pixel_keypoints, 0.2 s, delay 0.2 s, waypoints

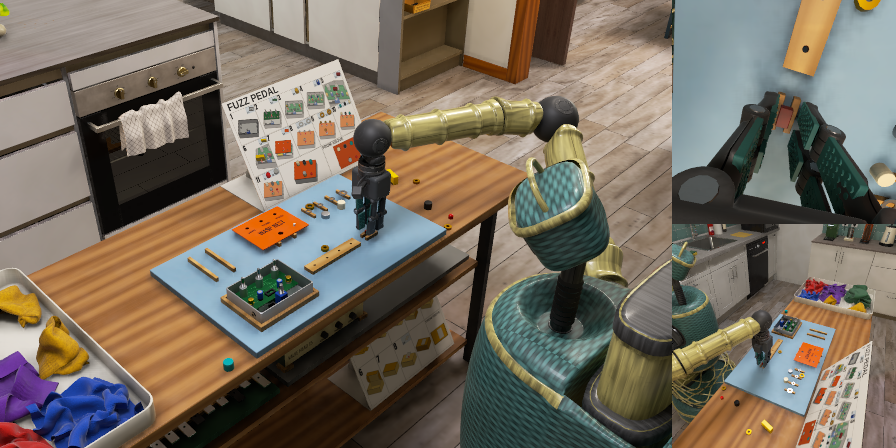R 83 -4 1816, 0 83 56, -71 -40 58, 21. Base. Camera 1080, 0 -83 -57

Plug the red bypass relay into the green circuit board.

R534437502540506501526494503 B500500500
